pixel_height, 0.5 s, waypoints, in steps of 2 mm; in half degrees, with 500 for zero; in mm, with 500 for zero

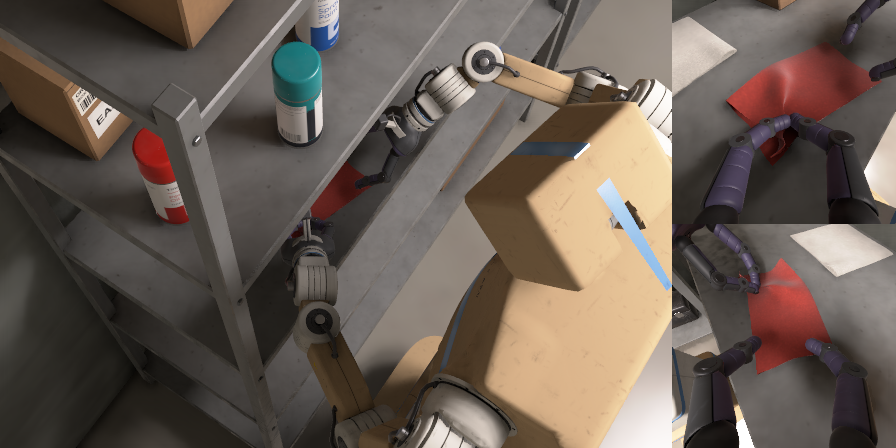R 34 1593 819, -70 64 -31, -41 0 91, 52, tips 0 -35 146, 0 34 147. L -59 1614 717, -12 64 76, 99 0 15, 0, tips 0 13 145, 0 1 143. Camera 2578, 0 91 40, 100 0 0

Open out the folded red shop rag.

R352161495500471499501t500499500i500500500 L301221482499500500501t500492497i500508496
